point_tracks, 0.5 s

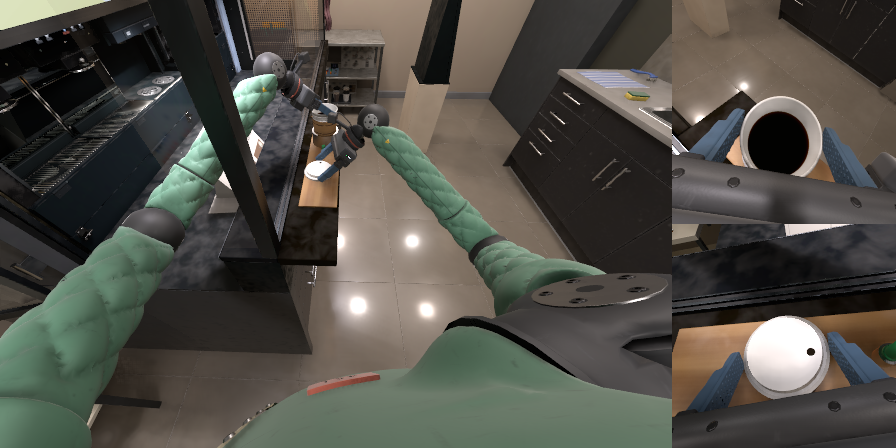R -48 -180 759, -72 50 48, -11 -77 63, 93. L -38 -385 795, 66 11 74, 51 66 -55, 85. Base. Camera 1572, 0 -64 -77
0: (348.3, 141.6, 0.702)
1: (321.2, 178.0, 0.723)
2: (318.8, 156.0, 0.795)
10: (295.4, 88.6, 0.706)
11: (331.5, 114.0, 0.766)
12: (316.4, 101.4, 0.824)
base: (0.000, 0.000, 0.000)

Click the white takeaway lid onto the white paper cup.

0: (348.3, 140.5, 0.699)
1: (321.1, 176.1, 0.724)
2: (318.8, 155.8, 0.790)
10: (294.6, 87.8, 0.704)
11: (332.9, 115.0, 0.757)
12: (314.2, 99.4, 0.828)
